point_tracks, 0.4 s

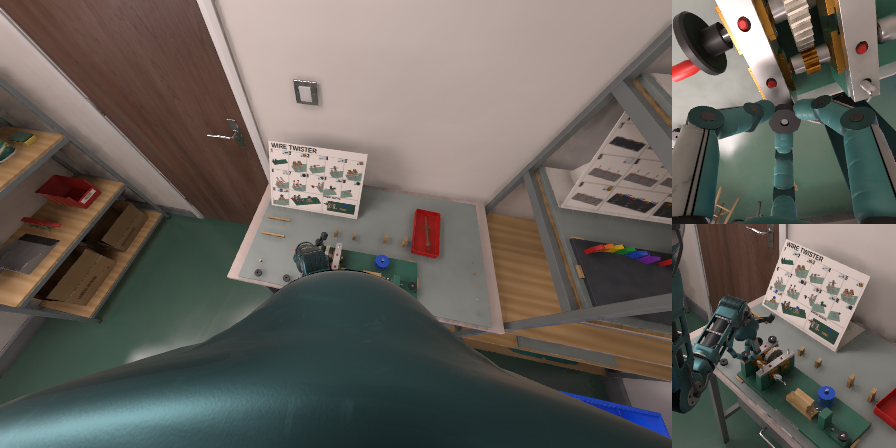R -89 166 822, 0 49 87, 46 77 -44, 21, tips 0 -18 150, 16 10 151, -17 10 151. Base. Camera 919, 0 -50 -87
0: (307.2, 256.1, 0.718)
1: (308.4, 263.3, 0.831)
2: (313.0, 273.0, 0.813)
3: (0.000, -0.018, 0.150)
4: (0.016, 0.010, 0.151)
5: (-0.017, 0.010, 0.151)
base: (0.000, 0.000, 0.000)

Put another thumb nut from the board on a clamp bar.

0: (307.1, 256.4, 0.718)
1: (308.0, 262.8, 0.832)
2: (313.3, 273.9, 0.812)
3: (0.000, -0.022, 0.150)
4: (0.018, 0.011, 0.150)
5: (-0.019, 0.011, 0.151)
